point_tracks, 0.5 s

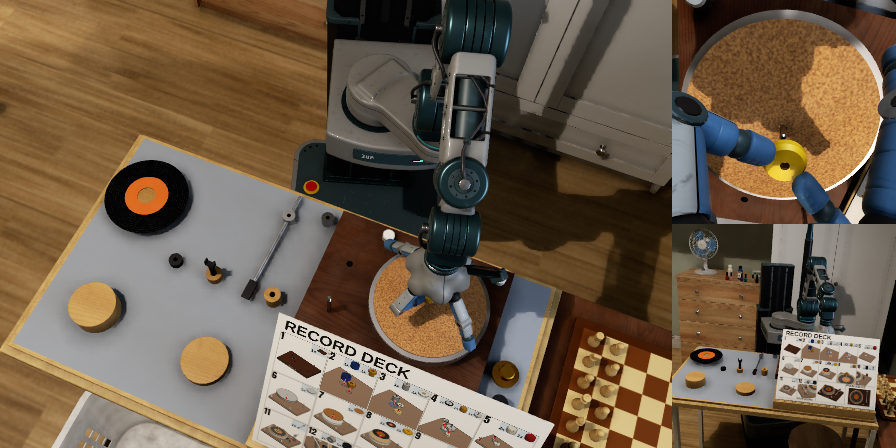R 166 128 1240, -2 45 89, -82 50 -27, 26, tips 0 -22 128, 113 0 147, 0 23 127, -117 0 145. Base. Camera 2053, 1 -45 -89
0: (437.6, 268.1, 1.132)
1: (437.4, 287.4, 1.246)
2: (417.3, 301.0, 1.233)
3: (0.000, -0.022, 0.128)
4: (0.113, 0.000, 0.147)
5: (0.000, 0.023, 0.127)
6: (-0.117, 0.000, 0.145)
base: (0.000, 0.000, 0.000)

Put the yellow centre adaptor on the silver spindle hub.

0: (439.8, 272.3, 1.145)
1: (438.8, 291.9, 1.257)
2: (420.7, 304.2, 1.246)
3: (0.000, -0.020, 0.126)
5: (0.000, 0.020, 0.125)
